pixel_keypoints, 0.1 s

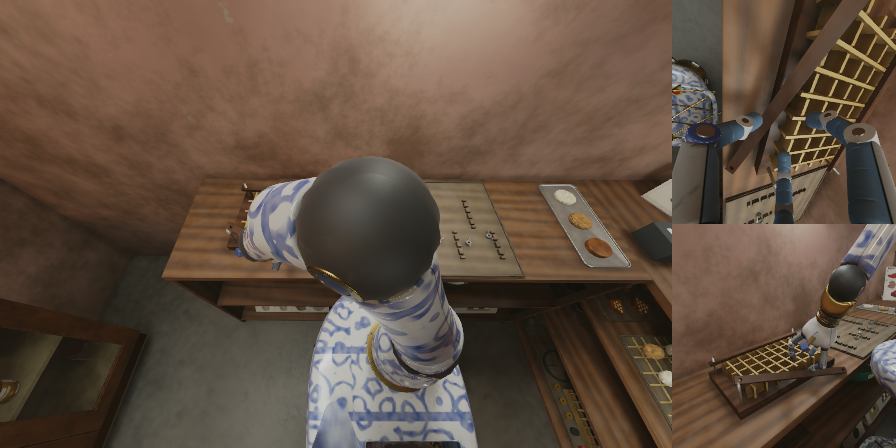R -145 63 694, 0 11 99, 30 -95 11, 57, tips 0 -36 146, 31 18 147, -32 18 147. Base. Head 0 57. Camera 728, 0 -54 -84

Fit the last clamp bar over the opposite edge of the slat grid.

R439552497447554508454522488t500500500i500500500m500500500 E500500
